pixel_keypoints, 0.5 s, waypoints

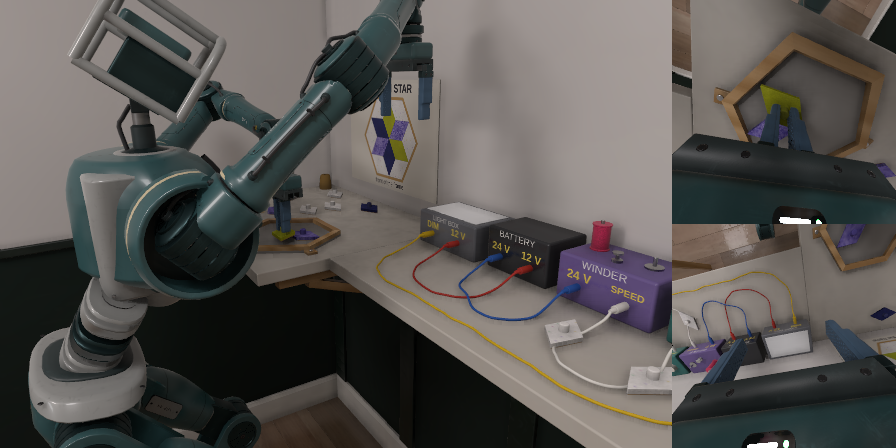R 130 -215 947, 3 96 29, -49 -24 84, 110. L -120 4 1130, 3 96 29, -58 -22 78, 12. Base. Camera 373, -3 -96 -29

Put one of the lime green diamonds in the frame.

L443430502444506499449510504 B500500500
